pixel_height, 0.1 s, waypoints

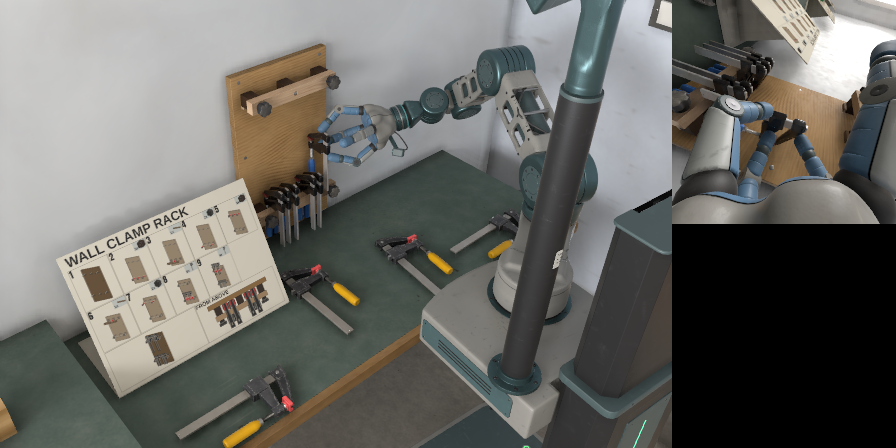R -12 850 1412, -93 22 -29, -32 -86 40, 48, tips 0 -33 157, 123 0 138, 0 34 157, -31 0 163. Base. Camera 1119, 0 61 79, 100 0 0

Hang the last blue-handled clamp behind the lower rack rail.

R328144261499501499486t500519492i500500500m501468483r501500499 B500500500
